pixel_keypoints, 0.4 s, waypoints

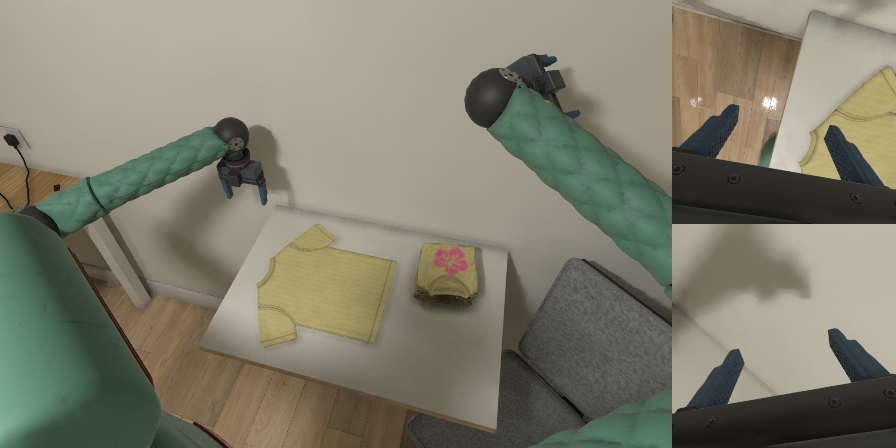R 399 -241 807, 77 -25 59, -36 -93 7, 94. L -250 -76 1272, 4 69 72, 96 18 -22, 95. Base. Camera 1017, -4 -68 -73

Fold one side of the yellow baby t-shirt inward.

R671323532719357525686295554 L408411504431468501400453507 B500500500
